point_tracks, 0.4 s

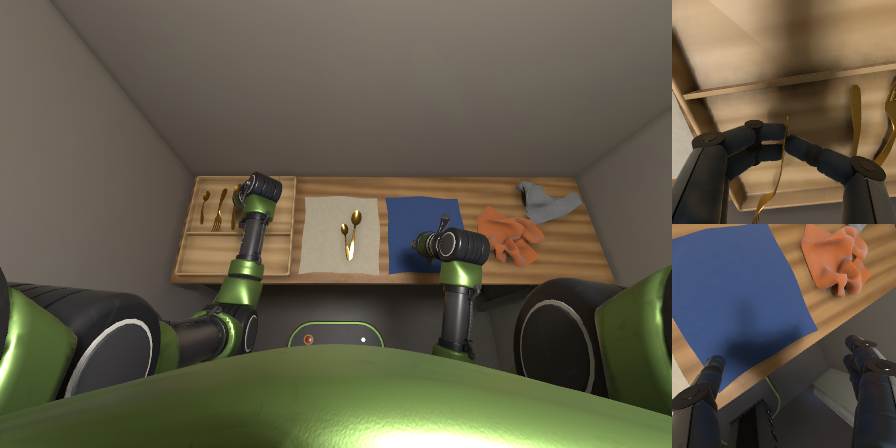R 290 81 814, 42 22 88, 85 23 -47, 126, tips 0 -75 146, 12 74 147, -12 74 147. L -255 -27 956, 0 34 94, -97 -22 8, 0, tips 0 8 127, 12 -6 129, -12 -6 129. Base. Head 0 66. Camera 916, 0 -41 -91
0: (432.9, 245.1, 0.708)
1: (412.8, 244.7, 0.848)
2: (465.8, 259.2, 0.780)
3: (0.000, -0.075, 0.146)
4: (0.012, 0.074, 0.147)
5: (-0.012, 0.074, 0.147)
10: (247.7, 199.6, 0.843)
11: (255.0, 214.2, 0.956)
12: (260.8, 215.5, 0.955)
13: (0.000, 0.008, 0.127)
14: (0.012, -0.006, 0.129)
15: (-0.012, -0.006, 0.129)
base: (0.000, 0.000, 0.000)
head: (0.001, 1.150)

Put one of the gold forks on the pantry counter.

0: (433.0, 245.2, 0.708)
1: (412.8, 244.7, 0.848)
2: (465.8, 259.3, 0.780)
10: (264.9, 207.1, 0.829)
11: (271.4, 220.8, 0.943)
12: (277.3, 221.5, 0.941)
13: (0.000, 0.001, 0.123)
14: (0.012, 0.001, 0.125)
15: (-0.012, 0.001, 0.125)
head: (0.002, 1.149)
